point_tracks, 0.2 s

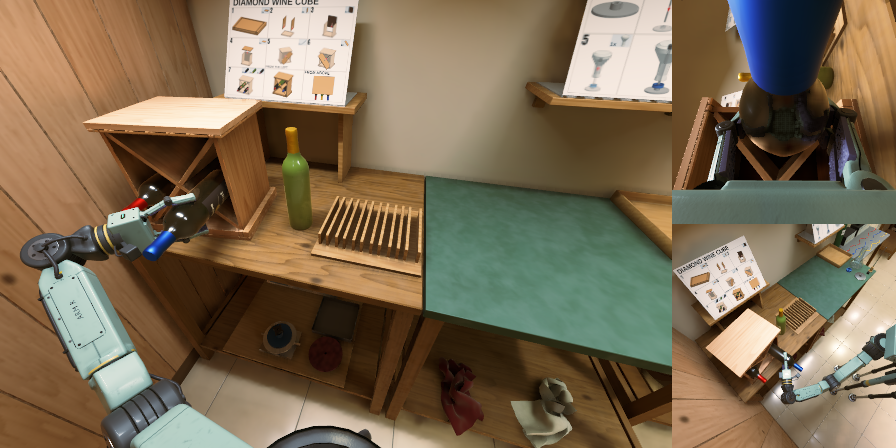R -331 -23 593, 84 -34 43, 0 79 62, 72. Base. Camera 509, 0 -78 -63
0: (132.5, 231.2, 0.542)
1: (186.0, 196.3, 0.565)
2: (199.7, 228.3, 0.622)
base: (0.000, 0.000, 0.000)

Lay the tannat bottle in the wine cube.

0: (143.6, 224.4, 0.564)
1: (195.0, 192.5, 0.589)
2: (206.4, 220.4, 0.641)
